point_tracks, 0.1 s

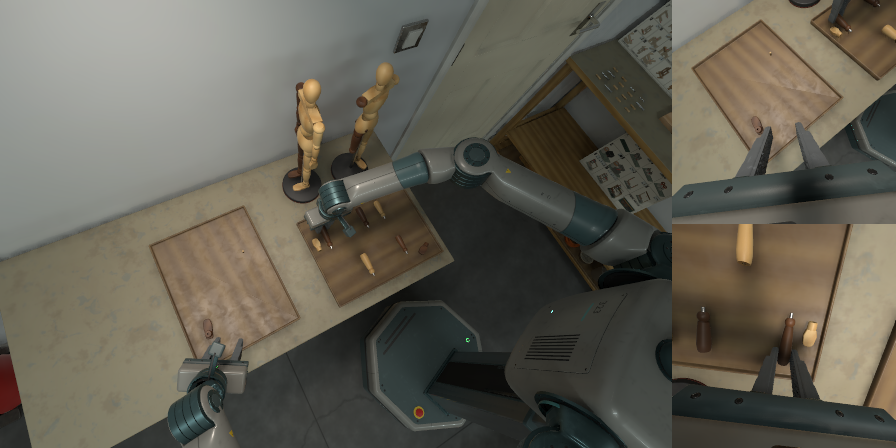R -44 10 1073, -17 30 94, -88 39 -28, 22. L -264 296 821, -11 -10 99, 99 10 12, 43. Base. Camera 1028, 14 -35 -93
0: (326.5, 214.1, 0.960)
1: (327.0, 223.6, 1.079)
2: (315.3, 228.7, 1.067)
10: (215.6, 369.3, 0.702)
11: (240.7, 344.2, 0.825)
12: (214.4, 342.8, 0.817)
base: (0.000, 0.000, 0.000)

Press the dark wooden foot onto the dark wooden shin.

0: (326.5, 214.1, 0.960)
1: (324.0, 224.9, 1.076)
2: (318.3, 227.4, 1.070)
10: (201.4, 380.4, 0.718)
11: (221.6, 347.3, 0.839)
12: (195.2, 352.9, 0.826)
